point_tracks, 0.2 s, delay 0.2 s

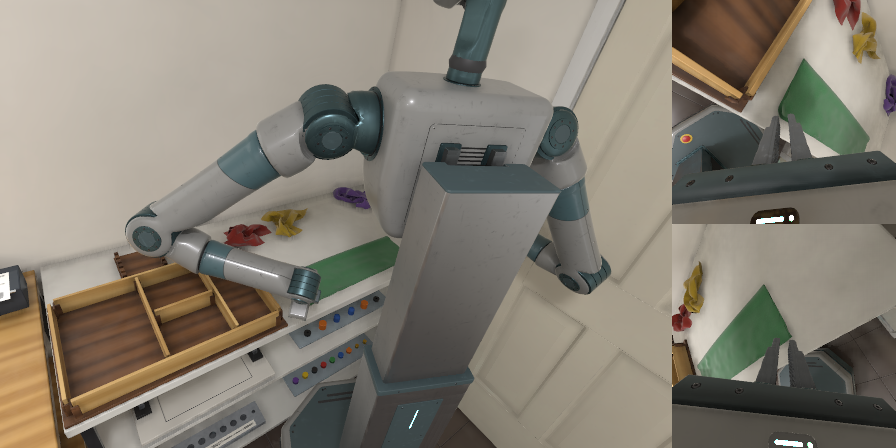R 326 88 1376, -65 50 57, 73 61 31, 16. L -98 227 1085, -9 34 94, 21 -91 35, 15. Base. Camera 855, 12 -82 -56
0: (448.6, 230.8, 1.308)
1: (418.9, 243.7, 1.370)
2: (425.2, 249.3, 1.382)
10: (302.0, 293.7, 0.973)
11: (303.3, 294.1, 1.091)
12: (300.4, 306.0, 1.079)
base: (0.000, 0.000, 0.000)

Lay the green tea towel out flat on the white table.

0: (450.0, 229.7, 1.304)
1: (420.1, 242.7, 1.366)
2: (426.4, 248.3, 1.378)
10: (302.2, 292.8, 0.967)
11: (303.4, 293.4, 1.086)
12: (300.5, 305.3, 1.074)
